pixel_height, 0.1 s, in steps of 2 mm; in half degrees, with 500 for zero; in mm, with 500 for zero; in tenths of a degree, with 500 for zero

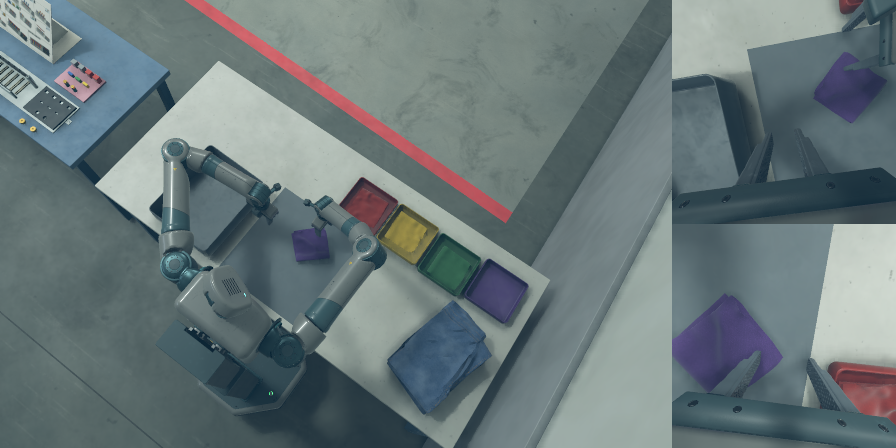R 58 2155 768, 3 100 3, 60 -4 80, 84. L -197 2029 754, 0 100 0, 80 0 -61, 40. Base. Camera 2976, 5 94 34, 100 -5 0

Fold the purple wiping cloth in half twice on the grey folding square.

R324225416499500501488 L264217473 B500500500
